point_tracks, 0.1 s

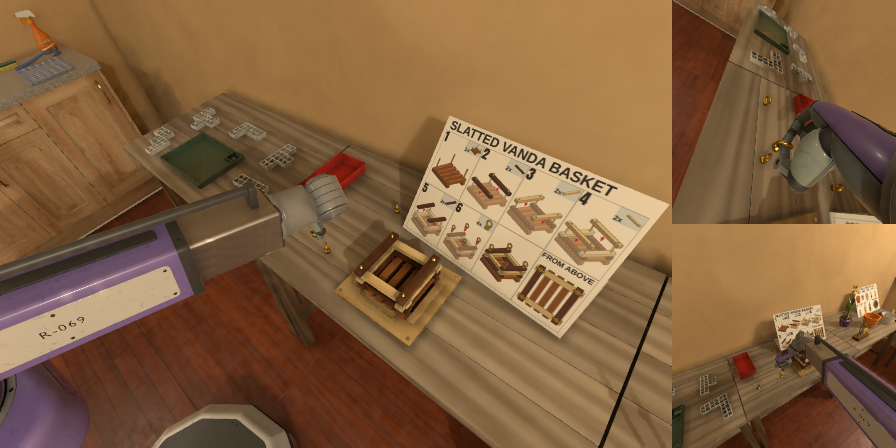R -45 19 820, 14 67 73, -35 -66 67, 0, tips 18 41 103, 20 51 101, 7 33 73, -8 29 66, -17 31 58. Base. Camera 1485, -14 -67 -73
0: (306.2, 194.6, 0.732)
1: (317.6, 234.0, 0.813)
2: (314.9, 228.3, 0.826)
3: (0.018, 0.041, 0.103)
4: (0.020, 0.051, 0.101)
5: (0.007, 0.033, 0.073)
6: (-0.008, 0.029, 0.066)
7: (-0.017, 0.031, 0.058)
base: (0.000, 0.000, 0.000)

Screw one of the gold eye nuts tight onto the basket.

0: (322.3, 202.0, 0.698)
1: (332.7, 242.3, 0.779)
2: (329.2, 236.4, 0.792)
3: (0.018, 0.043, 0.102)
4: (0.021, 0.049, 0.100)
6: (-0.008, 0.029, 0.064)
7: (-0.016, 0.031, 0.059)
